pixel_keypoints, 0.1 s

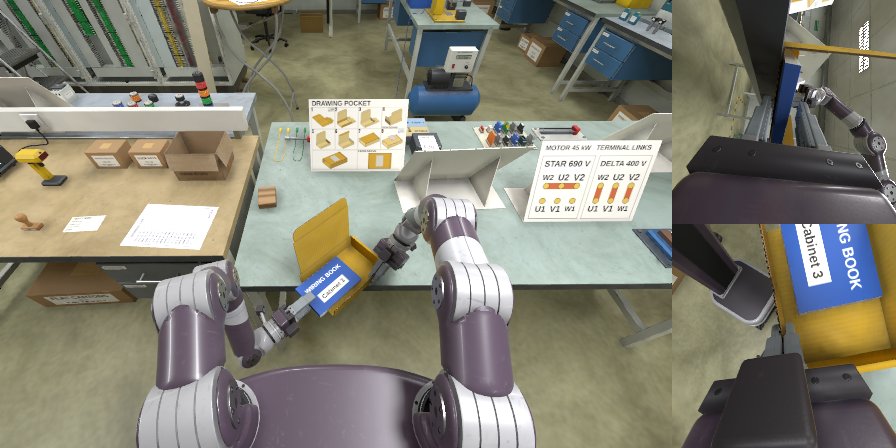R 123 167 897, -48 79 38, -65 -61 44, 7. L -79 236 865, 74 -53 42, 0 -63 -78, 36. Base. Head 0 50. Camera 829, 0 -64 -77

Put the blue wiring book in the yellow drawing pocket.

R558534501539579503535574498 L437657492 B500500500 E500500
